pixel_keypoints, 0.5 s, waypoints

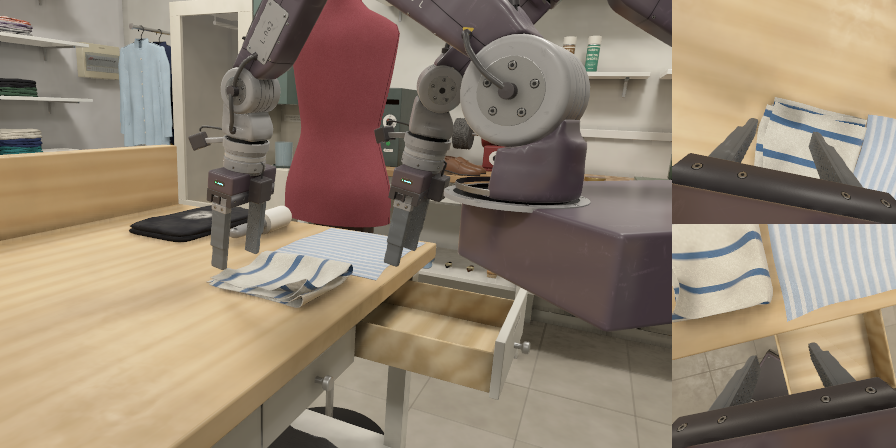R 108 41 827, -16 91 38, 47 -27 84, 69. L -163 47 830, -15 92 35, 47 -25 85, 74. Camera 1154, 4 -97 -22

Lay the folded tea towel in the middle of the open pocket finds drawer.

R521449445480564446510537460 L409437499418529500382553500
